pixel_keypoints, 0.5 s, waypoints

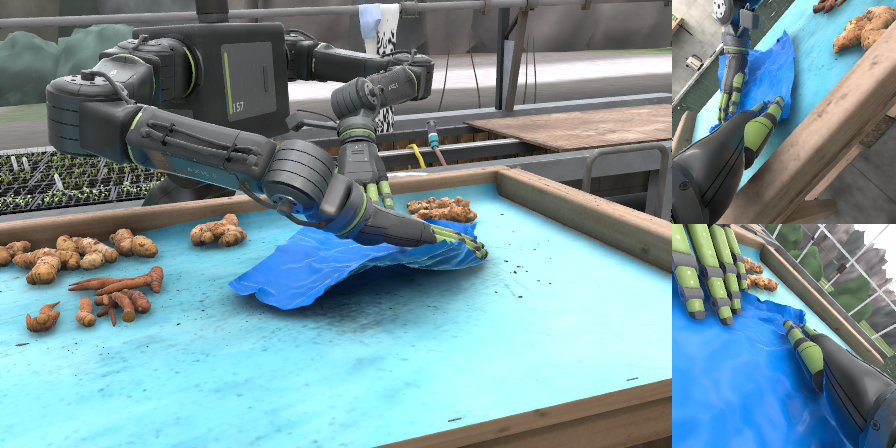R 91 84 749, 23 90 38, 88 -36 31, 30, tips 56 104 74, 27 143 98, 5 155 100, -17 144 98, -40 123 85. L 28 9 941, 6 96 26, 0 -26 97, 30, tips 55 -104 74, 26 -142 99, 3 -156 100, -17 -143 99, -39 -123 85. Camera 1181, -5 -95 -31

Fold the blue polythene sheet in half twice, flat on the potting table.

R549473499551611500582591495t500500500i499499501m500499502r499499502 L512398500516503499517514504t500500501i501501501m501502503r500501500l500501501
